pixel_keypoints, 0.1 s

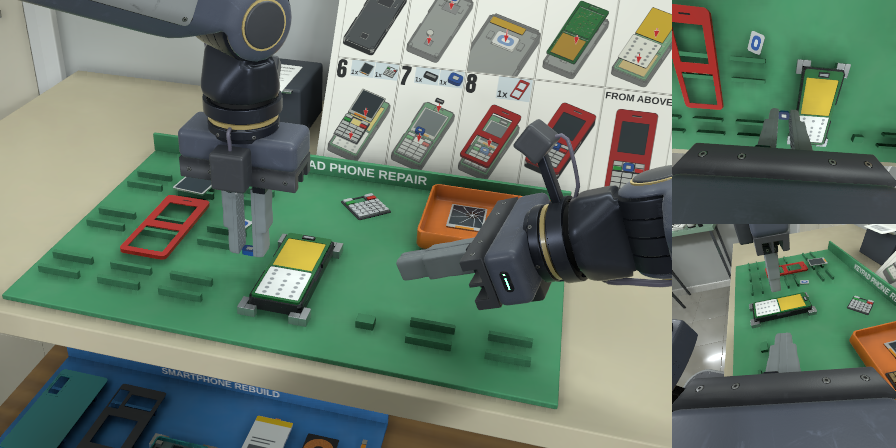R 71 37 722, -81 17 56, 43 -46 77, 0. L -85 16 778, -2 85 52, 96 15 -22, 13. Camera 468, 2 -85 -52

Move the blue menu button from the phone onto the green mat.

R702528500571570498581549502 L401367513420535513393528511
